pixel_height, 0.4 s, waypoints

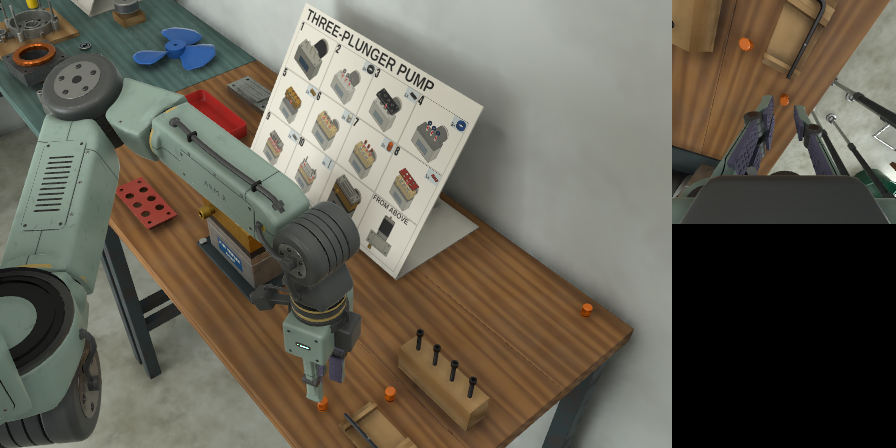R -25 757 510, 0 100 0, -42 0 -91, 26. Base. Camera 826, -1 69 72, 100 1 0

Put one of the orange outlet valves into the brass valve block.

R321394031500500500500 B500500500
